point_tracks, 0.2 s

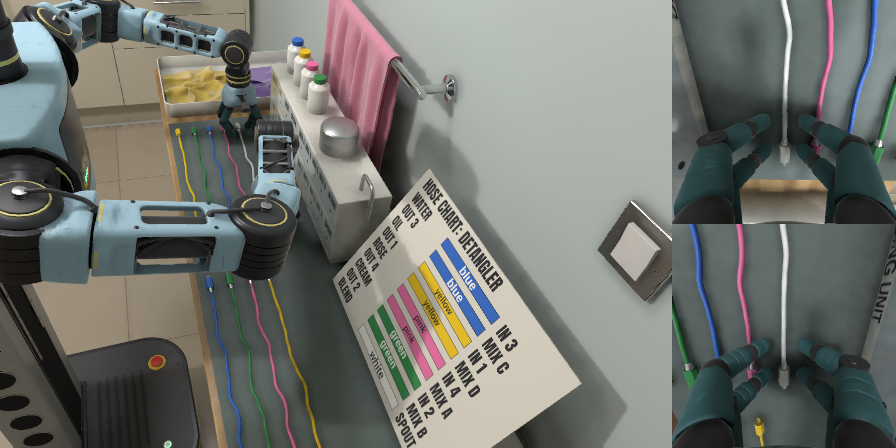R -137 -2 1100, -11 71 69, 94 -15 30, 27, tips 19 -22 131, 19 22 131, -19 22 131, -19 -22 131. L -250 -248 1333, -10 71 70, -94 15 -29, 27, tips 19 22 131, 19 -22 131, -19 -22 131, -19 22 131. Base. Camera 1590, 10 -71 -69
0: (272.3, 178.9, 1.017)
1: (260.4, 223.6, 1.093)
2: (281.9, 220.4, 1.107)
3: (0.019, -0.022, 0.131)
4: (0.019, 0.022, 0.131)
5: (-0.019, 0.022, 0.131)
6: (-0.019, -0.022, 0.131)
10: (237.9, 86.5, 1.249)
11: (230.2, 128.7, 1.326)
12: (248.3, 126.9, 1.340)
13: (0.019, 0.022, 0.131)
14: (0.019, -0.022, 0.131)
15: (-0.019, -0.022, 0.131)
16: (-0.019, 0.022, 0.131)
base: (0.000, 0.000, 0.000)

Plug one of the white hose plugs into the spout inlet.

0: (272.4, 180.0, 1.018)
1: (260.4, 224.5, 1.095)
2: (281.9, 221.2, 1.109)
10: (237.8, 87.2, 1.252)
11: (230.1, 129.3, 1.328)
12: (248.4, 127.5, 1.342)
